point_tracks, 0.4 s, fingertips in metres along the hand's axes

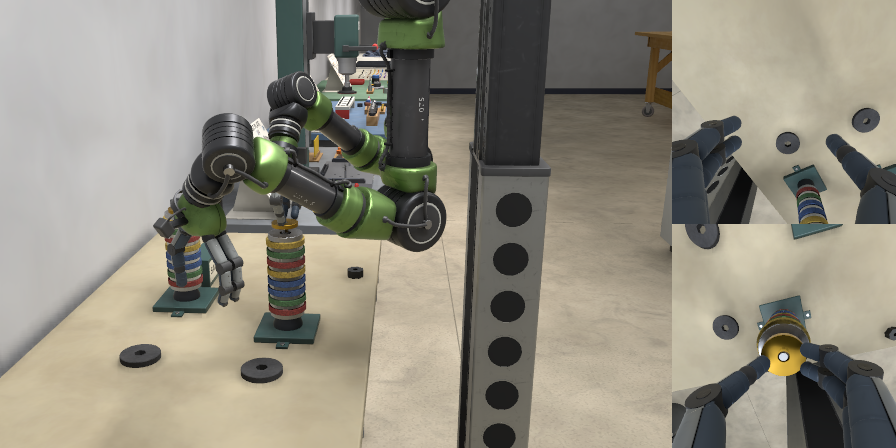R -99 -19 1382, 1 96 29, 23 -28 93, 31, tips 0 -23 145, 12 25 147, -12 25 147. L -203 95 1100, 1 95 30, -78 -18 59, 90, tips 0 54 145, 12 -53 146, -12 -53 147. Base. Camera 631, -1 -96 -29
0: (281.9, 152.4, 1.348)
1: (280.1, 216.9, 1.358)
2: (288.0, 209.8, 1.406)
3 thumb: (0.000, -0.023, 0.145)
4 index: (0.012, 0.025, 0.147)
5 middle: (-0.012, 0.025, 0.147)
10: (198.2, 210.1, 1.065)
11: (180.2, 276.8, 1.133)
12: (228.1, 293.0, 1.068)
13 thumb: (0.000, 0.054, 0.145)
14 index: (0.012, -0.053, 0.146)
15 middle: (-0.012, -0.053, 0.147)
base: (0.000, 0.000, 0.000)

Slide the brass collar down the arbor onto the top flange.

0: (282.0, 158.4, 1.352)
1: (281.4, 221.7, 1.369)
2: (286.9, 216.5, 1.403)
3 thumb: (0.000, -0.008, 0.140)
4 index: (0.012, 0.013, 0.143)
5 middle: (-0.012, 0.012, 0.143)
10: (198.2, 210.1, 1.065)
11: (180.3, 276.8, 1.133)
12: (228.0, 292.9, 1.068)
